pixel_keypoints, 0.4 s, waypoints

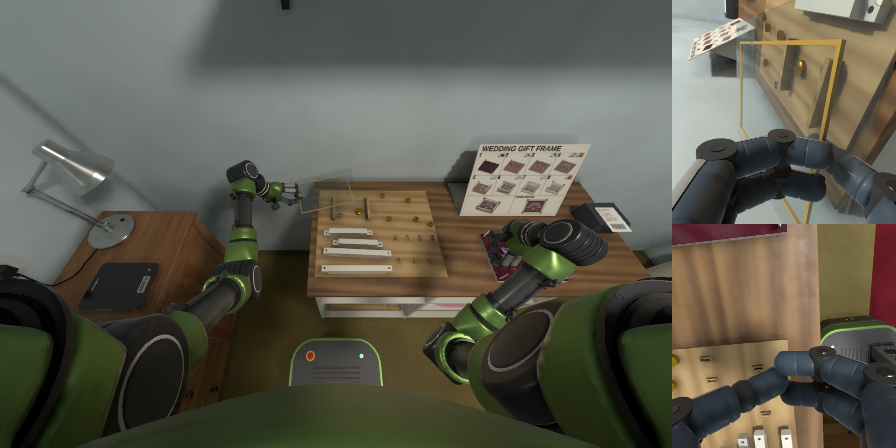R 471 95 673, 0 53 85, -1 85 -53, 0, tips 0 -6 128, 12 3 130, -12 4 130. L -126 -112 872, 90 4 44, -39 55 74, 0, tips 0 24 145, 12 19 116, -12 19 116. Base. Head 0 57. Camera 1625, 0 -53 -85

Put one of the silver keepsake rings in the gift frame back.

R682517500653541500656550500t500502499i500498499m500500499 L406469422437462458439453449t500476490i500505499m500505499 B500499500
